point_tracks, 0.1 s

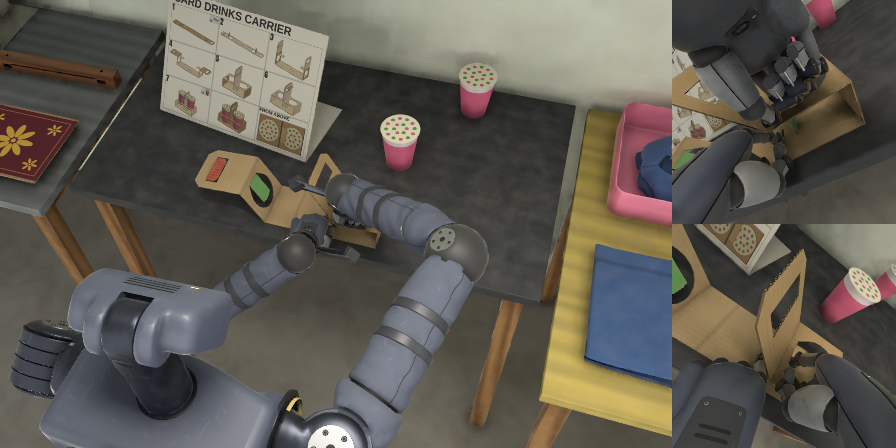R 20 23 1533, -9 75 66, 33 -60 73, 0, tips 33 78 94, 29 111 121, 5 40 64, -10 37 59, -22 37 54. L -32 50 1583, 7 45 89, -13 89 -44, 0, tips 33 -78 94, 29 -110 122, 5 -40 64, -10 -38 59, -22 -38 55. Base. Camera 2104, -4 -59 -81
0: (350.2, 189.5, 1.454)
1: (342.9, 237.0, 1.525)
2: (345.9, 231.2, 1.540)
3: (0.033, 0.078, 0.094)
4: (0.029, 0.111, 0.121)
5: (0.005, 0.040, 0.064)
6: (-0.010, 0.037, 0.059)
7: (-0.022, 0.037, 0.054)
10: (315.0, 221.2, 1.476)
11: (319.5, 250.1, 1.579)
12: (320.7, 241.7, 1.587)
13: (0.033, -0.078, 0.094)
14: (0.029, -0.110, 0.122)
15: (0.005, -0.040, 0.064)
16: (-0.010, -0.038, 0.059)
17: (-0.022, -0.038, 0.055)
base: (0.000, 0.000, 0.000)

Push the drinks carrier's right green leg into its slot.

0: (350.1, 189.9, 1.459)
1: (342.9, 237.6, 1.529)
2: (345.9, 231.9, 1.544)
3: (0.033, 0.076, 0.098)
4: (0.030, 0.111, 0.121)
7: (-0.022, 0.038, 0.054)
10: (315.4, 221.5, 1.479)
11: (319.5, 250.8, 1.582)
12: (320.8, 242.6, 1.590)
13: (0.033, -0.078, 0.095)
14: (0.029, -0.107, 0.123)
16: (-0.010, -0.037, 0.059)
